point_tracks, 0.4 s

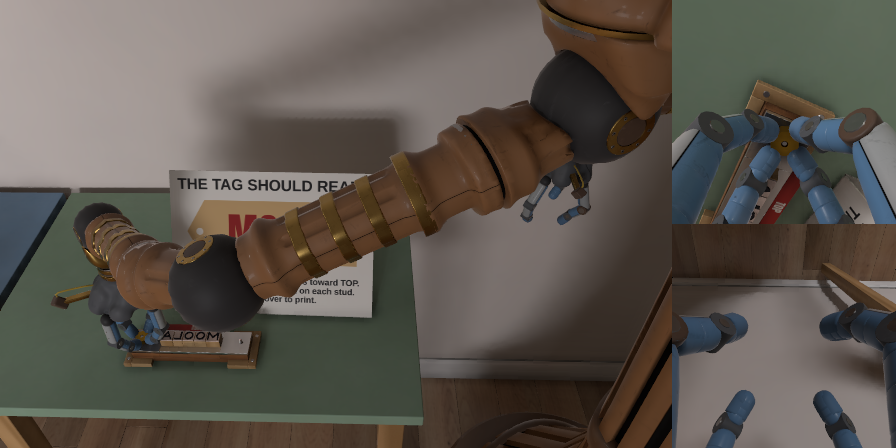R 471 -46 1360, -9 67 74, -70 -57 43, 90, tips 0 -55 179, 54 0 179, 0 55 179, -54 0 179. L -383 217 1171, 3 75 66, -92 -23 31, 19, tips 0 20 178, 19 0 179, 0 -18 177, -19 -1 179. Base. Camera 973, -3 -75 -66
0: (560.1, 164.2, 1.271)
1: (561.6, 216.5, 1.336)
2: (520.6, 189.8, 1.383)
3: (0.000, -0.055, 0.179)
4: (0.054, 0.000, 0.179)
5: (0.000, 0.055, 0.179)
6: (-0.054, 0.000, 0.179)
10: (124.8, 292.1, 1.092)
11: (132.6, 330.4, 1.177)
12: (148.9, 336.2, 1.165)
13: (0.000, 0.020, 0.178)
14: (0.019, 0.000, 0.179)
15: (0.000, -0.018, 0.177)
16: (-0.019, -0.001, 0.179)
base: (0.000, 0.000, 0.000)

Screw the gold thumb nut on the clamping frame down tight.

0: (560.1, 164.2, 1.271)
1: (561.7, 216.5, 1.336)
2: (520.6, 189.8, 1.383)
4: (0.055, 0.000, 0.179)
6: (-0.055, 0.000, 0.179)
10: (125.0, 291.9, 1.092)
11: (136.4, 330.9, 1.175)
12: (145.5, 335.5, 1.166)
13: (0.000, 0.011, 0.173)
14: (0.005, 0.007, 0.170)
15: (0.006, -0.010, 0.173)
16: (-0.005, -0.007, 0.171)
